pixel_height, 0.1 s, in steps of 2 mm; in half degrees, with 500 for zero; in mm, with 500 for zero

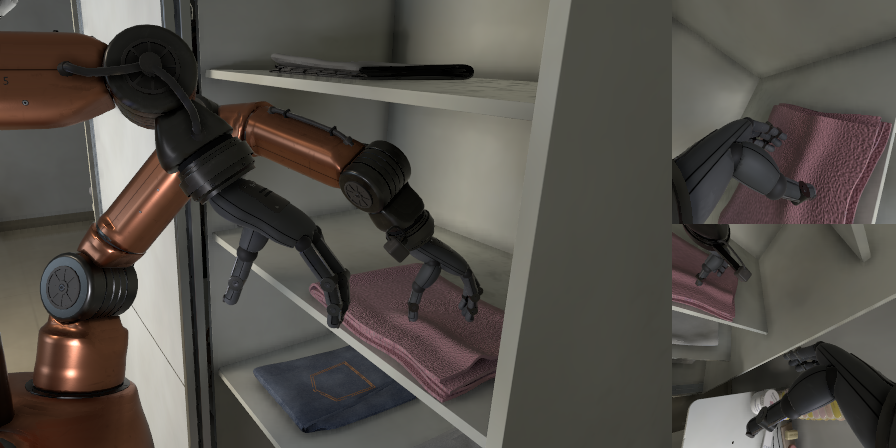R -40 210 429, 0 100 0, 98 0 -19, 81, tips 13 -10 103, 18 89 104, 3 90 105, -11 90 102. L 156 330 650, -2 100 2, -99 -2 -15, 67, tips 13 0 104, 17 -79 105, 3 -79 105, -10 -79 102. Camera 1373, 1 30 95, 100 -3 0

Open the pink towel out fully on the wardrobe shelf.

R283300581 L446317520499518501499t500500500i500500500m500500500r500500500
